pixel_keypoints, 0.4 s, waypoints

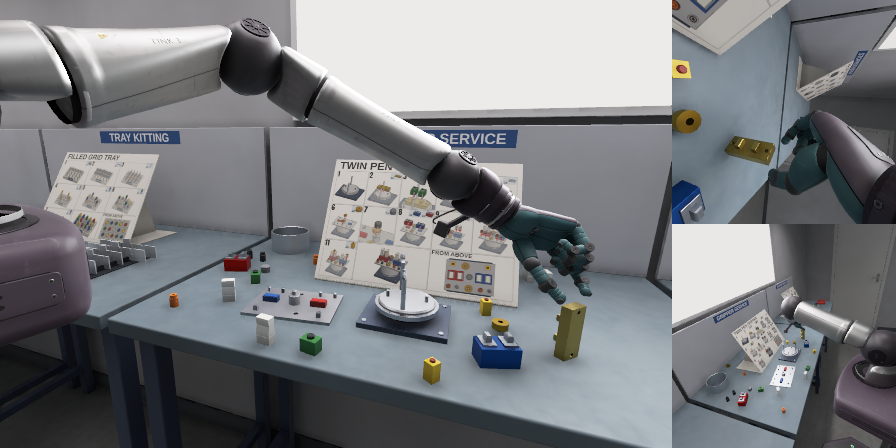R 339 96 511, 29 84 -46, 91 -9 41, 26, tips 15 18 124, 15 75 125, 6 44 74, -10 41 66, -21 39 59. Base. Camera 311, 1 -97 -23

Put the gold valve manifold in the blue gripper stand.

R685546518718658519739647523t500500500i500500500m500500500r500500500l500500500 B500500500
